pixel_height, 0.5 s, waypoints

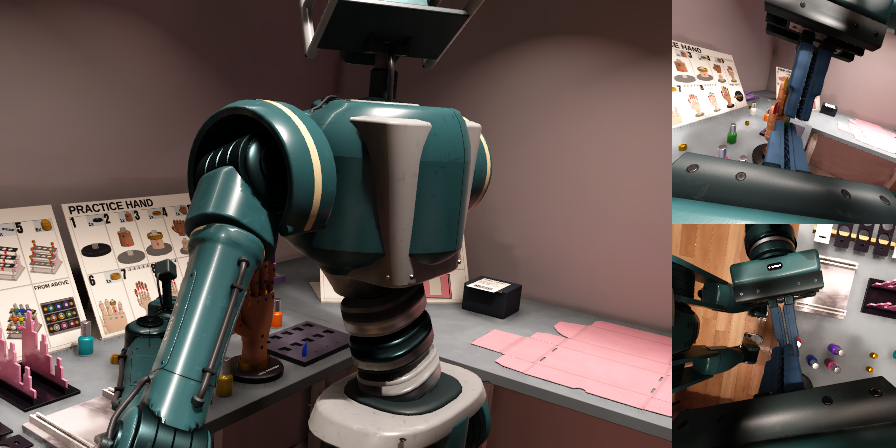R -163 299 1043, -11 96 -24, -97 -6 22, 4. L -171 333 1045, 26 -2 96, 97 0 -26, 3. Base. Camera 527, 1 18 98, 100 -7 0

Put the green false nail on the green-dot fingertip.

R220274235517501497503 L215305183497500501497
